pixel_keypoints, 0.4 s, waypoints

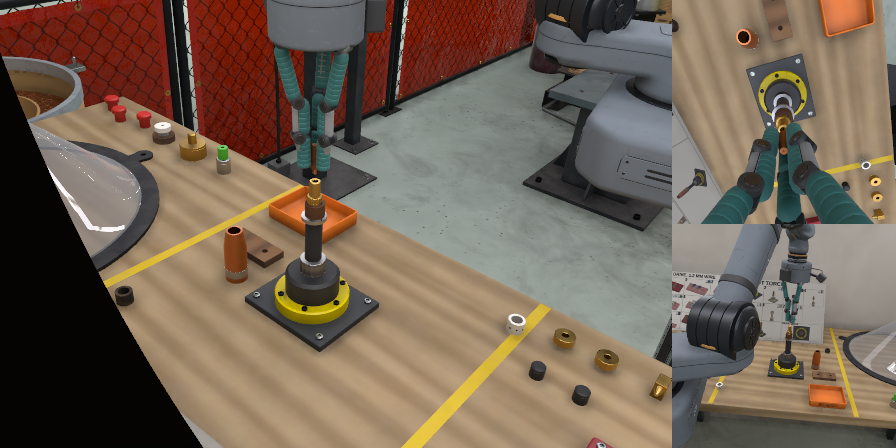R -24 -79 729, -2 84 54, 25 -52 82, 10. Base. Camera 558, 4 -84 -55

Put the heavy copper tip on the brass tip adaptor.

R480251501478406507482395496 B500500500
